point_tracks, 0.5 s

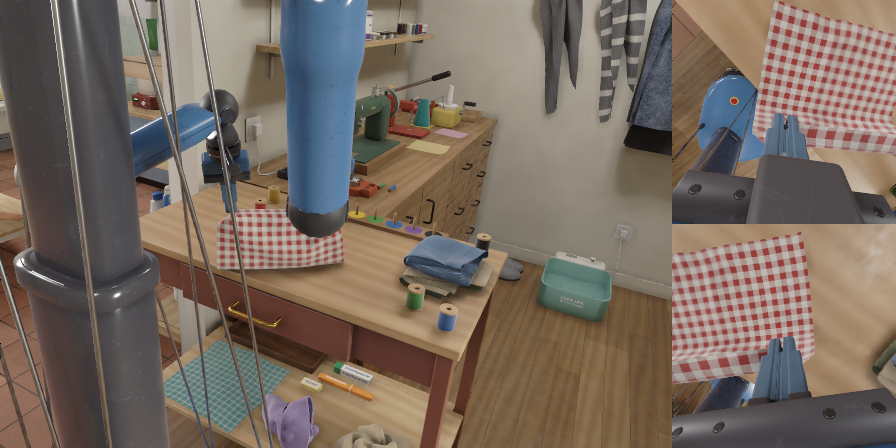R -23 -47 1166, -11 82 56, 97 -4 25, 2. L -231 -42 1117, -2 81 59, 98 -10 18, 2. Base. Camera 1419, 7 -91 -42
0: (330.7, 155.3, 1.100)
1: (320.3, 202.5, 1.164)
2: (329.7, 202.2, 1.169)
10: (224.0, 155.5, 1.047)
11: (235.0, 203.5, 1.119)
12: (224.7, 204.5, 1.115)
base: (0.000, 0.000, 0.000)

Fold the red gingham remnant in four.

0: (326.5, 155.3, 1.144)
1: (316.7, 200.7, 1.208)
2: (326.2, 200.4, 1.214)
10: (225.8, 154.9, 1.096)
11: (234.8, 202.0, 1.166)
12: (224.5, 202.7, 1.161)
